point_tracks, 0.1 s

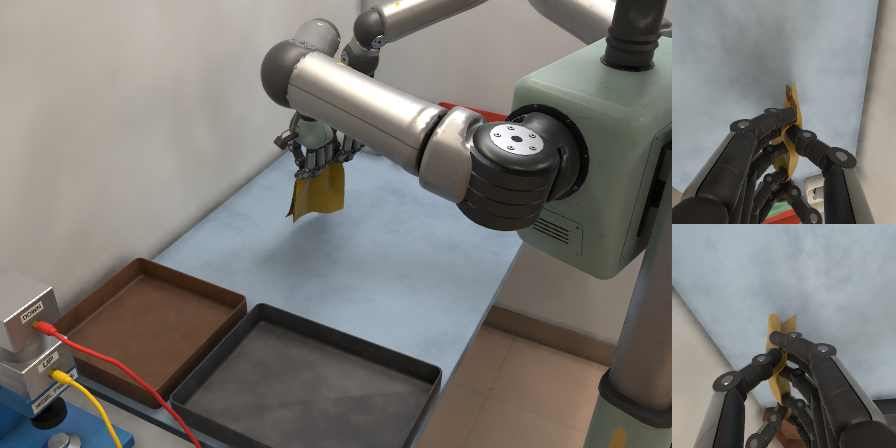R 10 -154 1549, -16 76 62, 68 54 -49, 0, tips 0 -11 144, 23 -6 144, 0 7 147, -23 -2 146. L -61 -115 1491, -7 72 69, -69 -54 49, 1, tips 0 12 144, 23 5 144, 0 -7 148, -23 3 145. Base. Camera 933, 0 -83 -56
0: (349.2, 106.5, 1.474)
1: (336.5, 151.2, 1.554)
2: (342.8, 155.8, 1.544)
3: (0.000, -0.011, 0.144)
4: (0.023, -0.006, 0.144)
5: (0.000, 0.007, 0.147)
6: (-0.023, -0.002, 0.146)
10: (309.3, 123.2, 1.408)
11: (303.3, 166.7, 1.496)
12: (309.8, 171.5, 1.486)
13: (0.000, 0.012, 0.144)
14: (0.023, 0.005, 0.144)
15: (0.000, -0.007, 0.148)
16: (-0.023, 0.003, 0.145)
base: (0.000, 0.000, 0.000)

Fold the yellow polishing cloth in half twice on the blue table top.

0: (351.0, 105.9, 1.472)
1: (338.1, 150.6, 1.552)
2: (344.3, 155.1, 1.542)
3: (0.000, 0.000, 0.139)
4: (0.023, -0.007, 0.144)
5: (0.000, -0.002, 0.144)
6: (-0.023, -0.007, 0.144)
10: (311.0, 122.4, 1.406)
11: (304.9, 166.0, 1.494)
12: (311.1, 170.8, 1.484)
13: (0.000, 0.001, 0.139)
14: (0.023, 0.006, 0.144)
15: (0.000, 0.003, 0.144)
16: (-0.023, 0.004, 0.144)
base: (-0.032, -0.030, 0.043)
